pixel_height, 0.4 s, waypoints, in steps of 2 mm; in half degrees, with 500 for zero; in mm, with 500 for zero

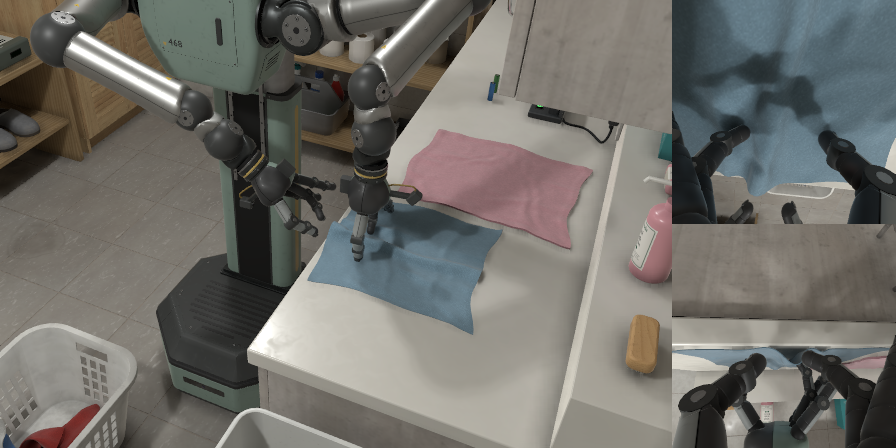R -16 835 1065, 74 64 -21, 24 4 97, 33, tips 0 -26 145, 23 101 131, 0 25 146, -23 99 133. L 82 840 1020, -1 100 -1, -31 -1 -95, 66, tips 0 43 145, 23 -101 131, 0 -41 147, -23 -103 129. Camera 1759, 2 62 79, 100 -3 0

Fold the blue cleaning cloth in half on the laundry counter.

R314220462500500500501t500500500i500503497m500500501r500504496 L354224474499500500501t500500500i500497497m500499499r500500500
